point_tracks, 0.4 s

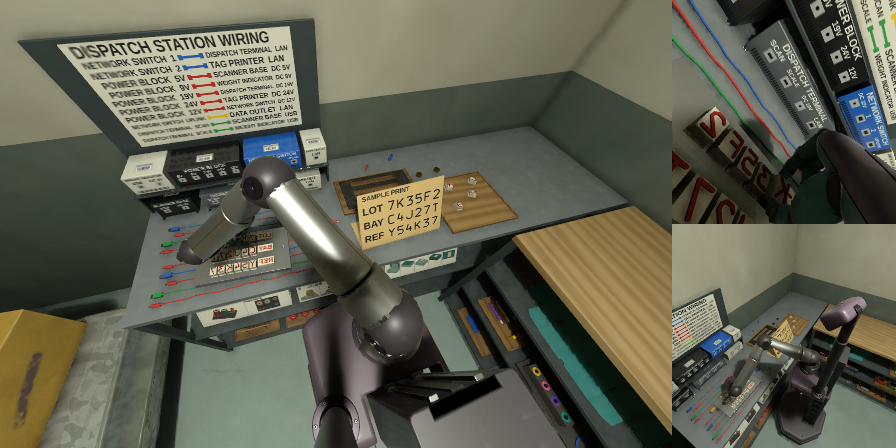R -348 53 843, 35 35 87, -23 -87 44, 13, tips 15 27 124, 15 64 126, 6 45 63, -10 43 55, -22 42 51. Base. Camera 772, 0 -57 -82
0: (216.7, 226.1, 0.739)
1: (242.6, 240.9, 0.836)
2: (242.2, 233.1, 0.850)
3: (0.015, 0.027, 0.124)
4: (0.015, 0.064, 0.126)
5: (0.006, 0.045, 0.063)
6: (-0.010, 0.043, 0.055)
7: (-0.022, 0.042, 0.051)
base: (0.000, 0.000, 0.000)

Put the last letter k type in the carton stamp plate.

0: (217.9, 226.7, 0.743)
1: (242.1, 241.3, 0.842)
2: (242.0, 236.6, 0.851)
3: (0.016, 0.045, 0.119)
4: (0.018, 0.047, 0.120)
6: (-0.011, 0.043, 0.056)
